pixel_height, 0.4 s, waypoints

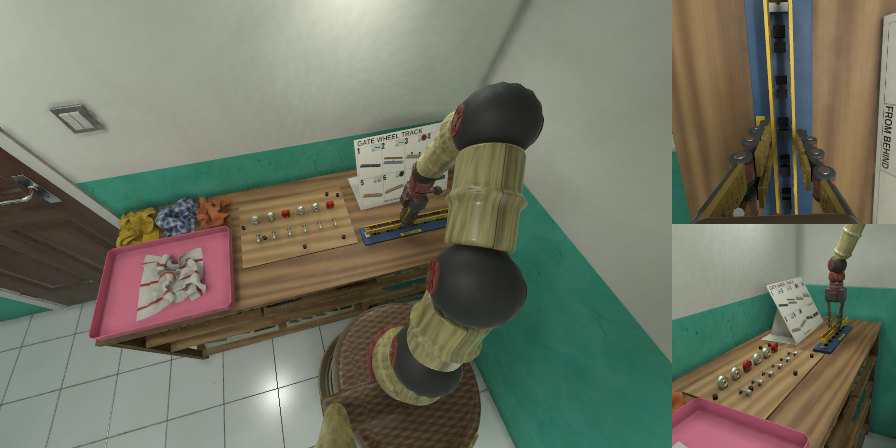R 274 859 541, 0 100 -1, -25 0 97, 25. Base. Camera 932, 0 85 52, 100 0 0

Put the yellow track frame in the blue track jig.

R403220067500500499487 B500500500
